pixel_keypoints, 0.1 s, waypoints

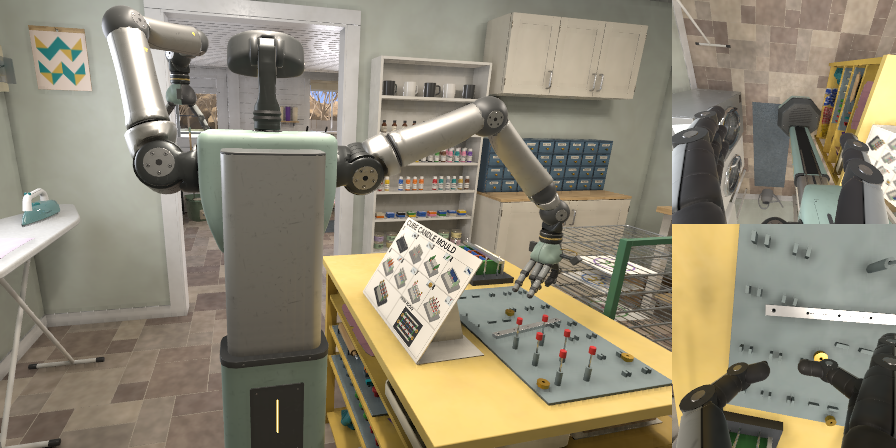R 622 191 1204, 0 96 27, -85 14 -51, 28, tips 0 -24 129, 23 101 130, 0 22 131, -23 102 129. L -496 -301 1306, -3 96 26, 97 -3 23, 126, tips 0 76 145, 23 -74 147, 0 -74 147, -23 -74 147. Base. Camera 1432, 3 -96 -26

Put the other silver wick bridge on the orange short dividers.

R709540495703592503702601488t500501500i500501499m500500500r500500500 L345304500371362500324361500 B500501500
